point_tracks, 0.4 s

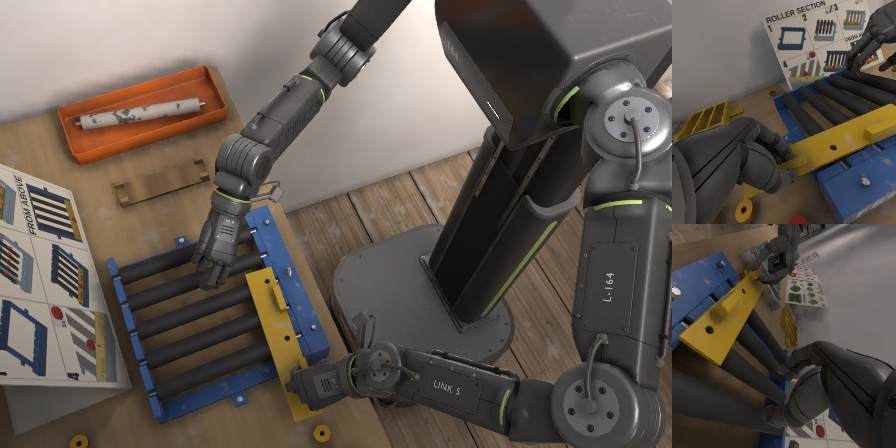R -213 77 1073, -51 55 66, 9 79 -60, 41, tips 13 12 104, 20 66 105, 5 66 106, -8 34 55, -18 33 50. L -50 239 1032, -23 10 97, 91 -33 25, 8, tips 13 -28 104, 20 -47 106, 5 -49 105, -8 -36 47, -19 -35 42. Base. Camera 1905, 7 -48 -88
0: (237.5, 229.6, 0.994)
1: (208.6, 253.8, 1.091)
2: (207.6, 284.3, 1.054)
3: (0.013, 0.012, 0.104)
4: (0.020, 0.066, 0.105)
5: (0.005, 0.066, 0.106)
6: (-0.008, 0.034, 0.055)
7: (-0.018, 0.033, 0.050)
10: (319.4, 381.3, 0.916)
11: (312.1, 367.7, 1.035)
12: (296.3, 374.4, 1.029)
13: (0.013, -0.028, 0.104)
14: (0.020, -0.047, 0.106)
15: (0.005, -0.049, 0.105)
16: (-0.008, -0.036, 0.047)
17: (-0.019, -0.035, 0.042)
base: (0.000, 0.000, 0.000)

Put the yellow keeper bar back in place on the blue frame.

0: (243.8, 232.9, 0.981)
1: (230.3, 259.5, 1.089)
2: (218.6, 287.7, 1.048)
5: (0.005, 0.067, 0.105)
6: (-0.009, 0.034, 0.056)
7: (-0.017, 0.032, 0.049)
10: (319.3, 381.3, 0.916)
11: (310.0, 368.7, 1.034)
12: (298.6, 373.5, 1.029)
13: (0.015, -0.040, 0.100)
14: (0.018, -0.037, 0.102)
15: (0.006, -0.047, 0.104)
17: (-0.018, -0.034, 0.043)
